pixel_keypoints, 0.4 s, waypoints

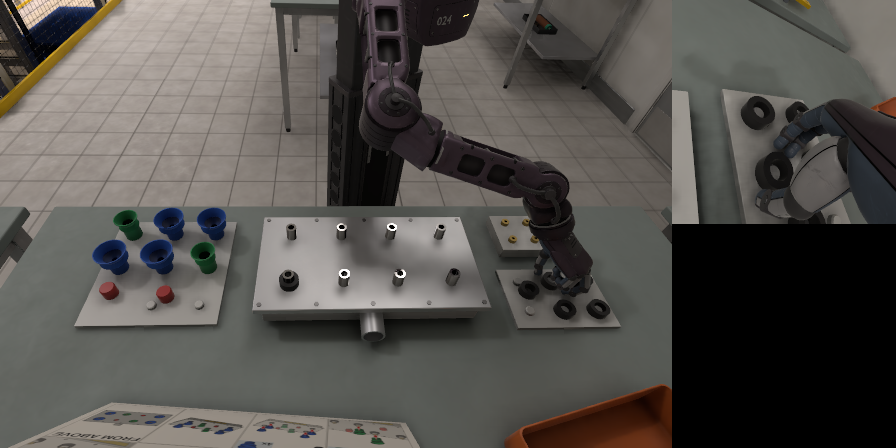R 397 100 683, -3 67 74, 73 52 -44, 39, tips 12 13 104, 20 65 106, 5 65 105, -8 34 55, -18 33 50. Base. Camera 583, 3 -67 -74

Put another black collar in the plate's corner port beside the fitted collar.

R749517500702569497728593504t500505500i500494500m500495500r500500500l500500500 B500500500
